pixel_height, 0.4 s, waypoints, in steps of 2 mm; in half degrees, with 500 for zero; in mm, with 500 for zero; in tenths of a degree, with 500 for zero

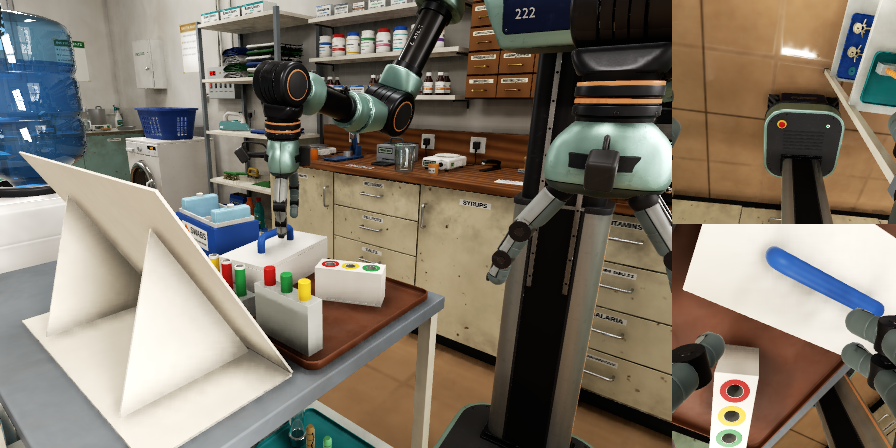R -92 209 752, -2 99 11, 2 -11 99, 73, tips 0 -46 145, 12 45 147, -12 44 147. L 222 163 354, 0 100 0, -80 0 60, 126, tips 0 75 145, 12 -74 147, -12 -74 147. Base. Camera 1201, 0 28 96, 100 0 0

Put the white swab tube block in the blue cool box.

R346244481496528498501t500499500i500500500m500501500 L584288519 B500500500
